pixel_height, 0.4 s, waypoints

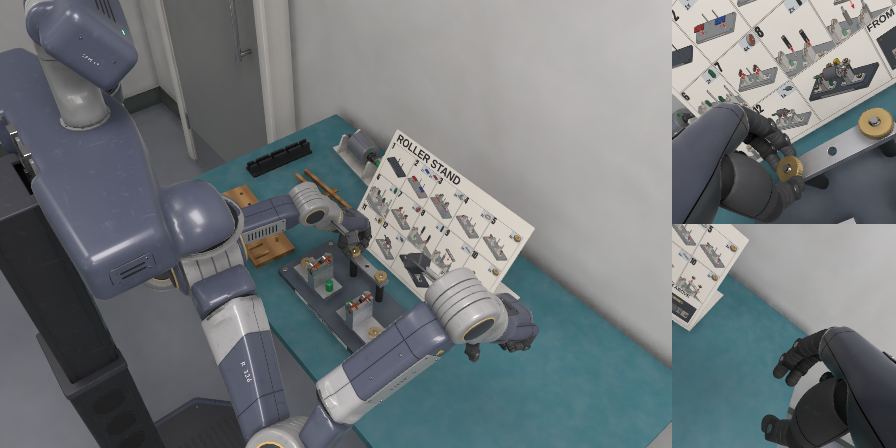R 226 762 494, 0 100 0, 79 0 61, 37, tips 15 21 124, 24 73 125, 6 73 125, -10 41 66, -22 39 60. L 38 1019 915, -1 100 0, -75 0 -66, 17, tips 19 -33 123, 23 -67 126, 3 -63 125, -10 -40 60, -21 -39 55. Base. Camera 1130, 0 71 70, 100 0 0

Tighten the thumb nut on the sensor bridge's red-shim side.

R486344368500500500501t500500500i500500500m501499500r500500500l500500500 L351249112501550500486t497474489i498520493m502514494r500499497l500499497 B500500500
